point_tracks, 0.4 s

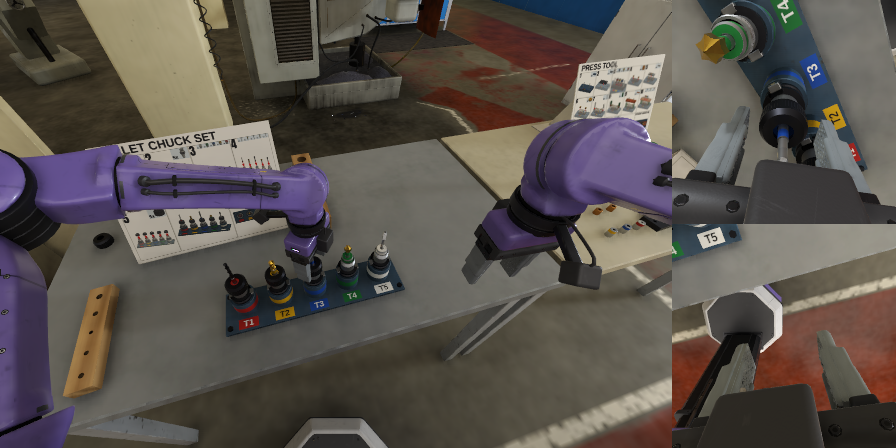R 247 72 427, 0 66 76, 98 -15 13, 59. L -52 83 579, 0 66 75, -39 69 -61, 61. Base. Head 0 49. Camera 1472, 0 -66 -75
0: (531.3, 218.0, 0.337)
1: (466.9, 272.5, 0.422)
2: (512.0, 264.2, 0.432)
10: (306.3, 225.2, 0.489)
11: (302.1, 276.6, 0.554)
12: (318.9, 247.3, 0.604)
base: (0.000, 0.000, 0.000)
head: (-0.001, 0.849)

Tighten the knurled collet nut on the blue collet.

0: (531.3, 218.0, 0.337)
1: (466.9, 272.5, 0.422)
2: (511.9, 264.2, 0.432)
10: (306.9, 225.6, 0.489)
11: (303.1, 276.3, 0.555)
12: (319.2, 248.3, 0.602)
